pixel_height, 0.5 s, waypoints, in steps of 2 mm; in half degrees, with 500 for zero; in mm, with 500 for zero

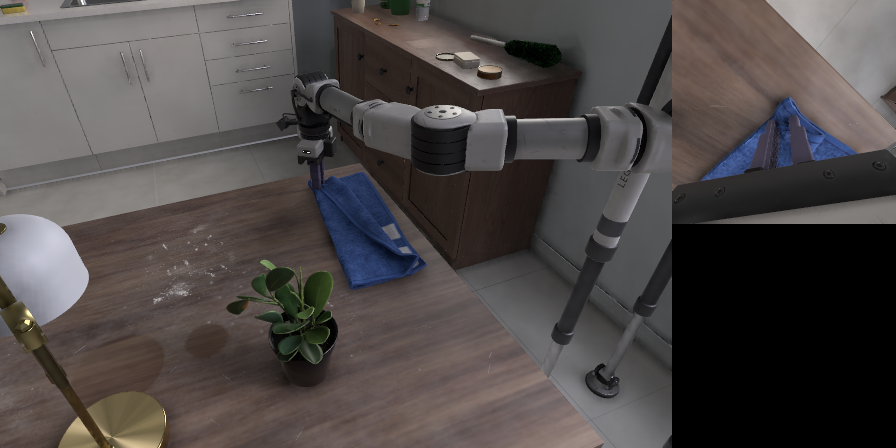R -60 548 909, 1 100 0, 29 0 96, 14. Camera 1321, -2 60 80, 100 3 0

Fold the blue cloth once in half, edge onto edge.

R317181386500500500493
